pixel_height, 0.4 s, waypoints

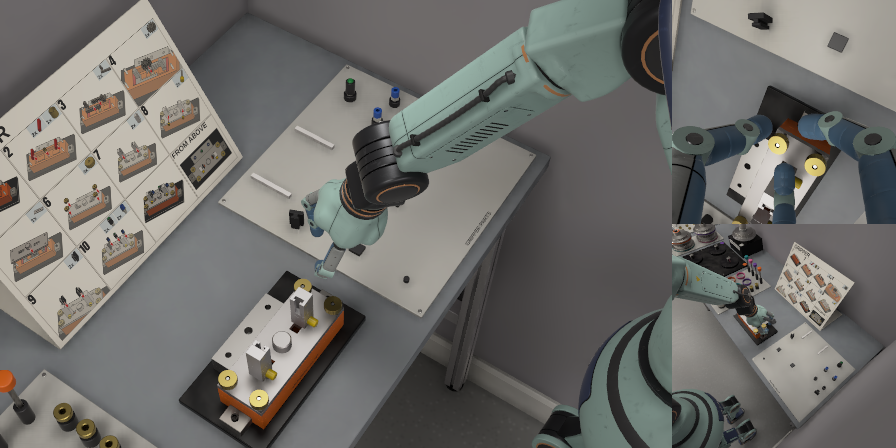R -7 1020 706, -27 93 23, 69 36 -62, 35, tips 0 -19 146, 18 11 146, -31 18 147. Base. Camera 1153, 0 81 58, 100 0 0

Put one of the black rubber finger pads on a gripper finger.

R309206121475554496501i500501501m500500500
